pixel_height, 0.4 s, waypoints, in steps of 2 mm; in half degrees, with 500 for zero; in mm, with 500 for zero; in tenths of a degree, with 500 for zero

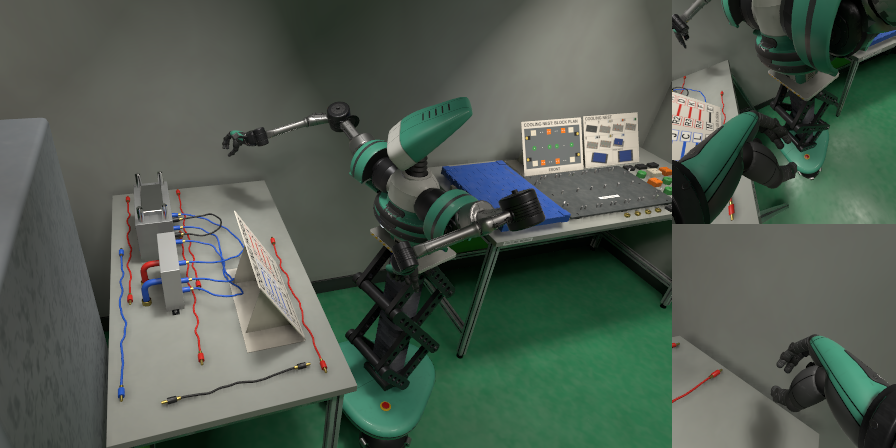R -394 989 1976, -48 87 16, -48 -41 77, 28, tips 15 26 124, 24 69 125, 6 68 125, -10 41 66, -22 39 60. L 298 950 1115, 40 92 2, 26 -9 -96, 29, tips 15 -25 124, 24 -69 125, 7 -68 125, -10 -40 66, -21 -39 60. Base. Camera 2093, 4 56 83, 100 -8 0

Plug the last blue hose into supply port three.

R226150551500500499500t500500500m500500500r500500500l500500500 L410283571500500499501t500500500i500500500m500499500r500500500l500499499 B496499520
